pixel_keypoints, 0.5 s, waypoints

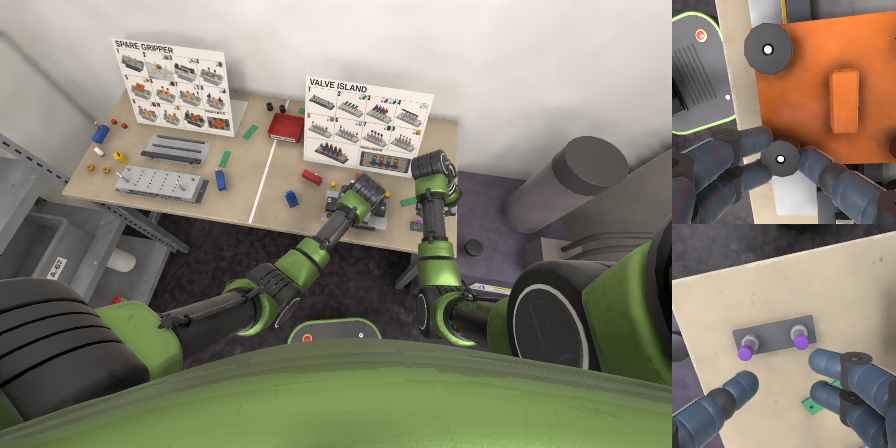R 299 -33 923, 0 39 92, -96 -26 11, 32, tips 0 -25 145, 12 24 147, -12 24 147. L 94 -30 965, -3 48 88, 35 -81 46, 14, tips 0 16 144, 12 -16 146, -12 -14 146. Base. Head -4 67. Camera 965, 0 -39 -92

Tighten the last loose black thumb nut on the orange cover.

R607455499603487499584480500i500500500m500500500 L532455500530477503525494496t500509500i500492500m500490500 B500499500
